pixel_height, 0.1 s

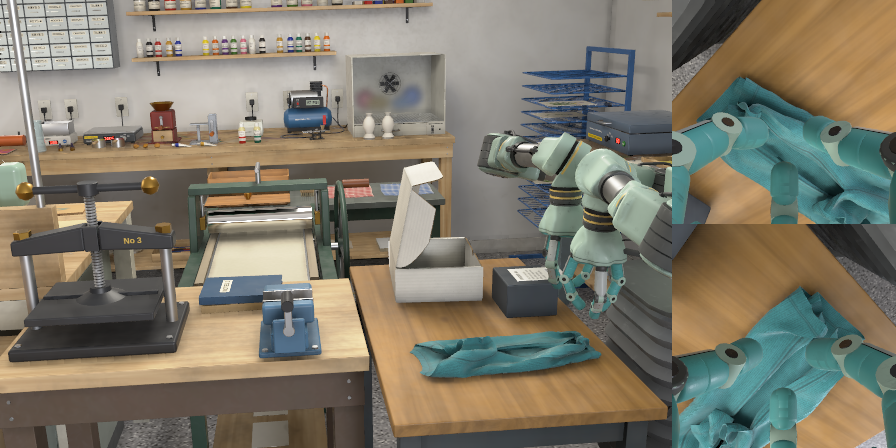R 427 500 1341, 0 100 -8, 30 -8 -95, 31, tips 0 -23 146, 20 12 146, -20 11 146. L 437 500 1202, 0 100 7, -16 7 -98, 25, tips 0 22 145, 17 -10 145, -18 -10 145. Base. Camera 622, -1 27 96, 100 3 0

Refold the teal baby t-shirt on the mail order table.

R566286106500505499501t500500500i501501500m499500500 L593311106501495500506t500502502i503498502m498498502 B500500500
